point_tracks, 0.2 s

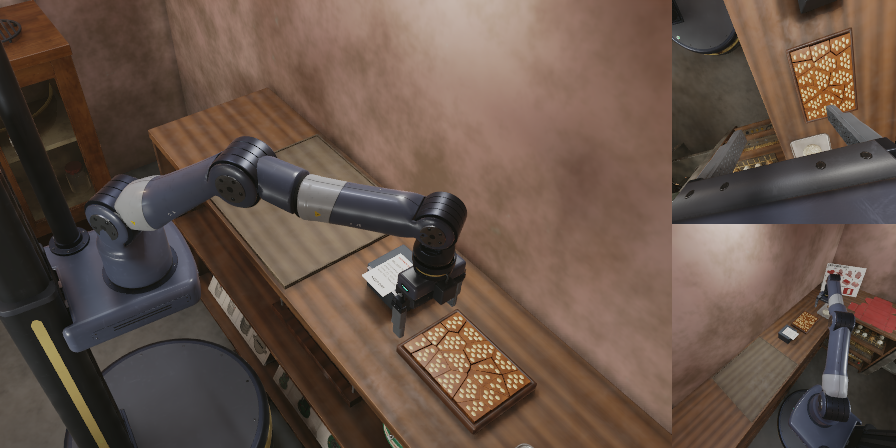R 157 157 1092, 0 73 69, 82 -39 41, 110. Base. Camera 1130, 0 -72 -69
0: (431.6, 266.3, 1.009)
1: (395.5, 329.8, 1.065)
2: (452.0, 296.4, 1.118)
base: (0.000, 0.000, 0.000)

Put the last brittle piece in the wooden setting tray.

0: (431.7, 265.8, 1.001)
1: (395.3, 329.9, 1.057)
2: (452.2, 296.3, 1.110)
